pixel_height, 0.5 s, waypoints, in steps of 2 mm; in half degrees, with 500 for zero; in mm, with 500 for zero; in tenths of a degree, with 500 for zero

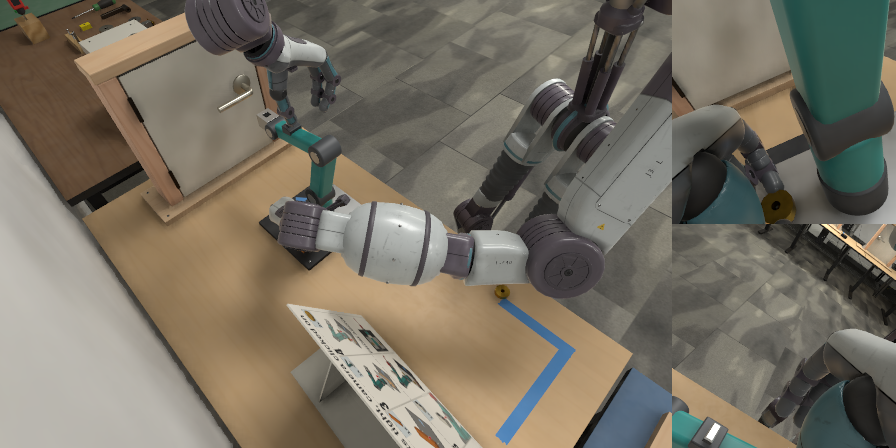R -87 465 631, 0 100 0, 72 0 69, 46, tips 21 25 153, 29 91 155, 6 91 155. L -133 785 572, 12 98 18, 69 5 -73, 13, tips 24 -35 133, 26 -80 136, 9 -55 78. Base. Camera 1577, -5 80 60, 100 6 0

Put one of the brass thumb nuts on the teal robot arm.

R304107556499500502499t501500500i501499500m500500500 L300231398499501500503t500502500i500499499m500500500 B500500500
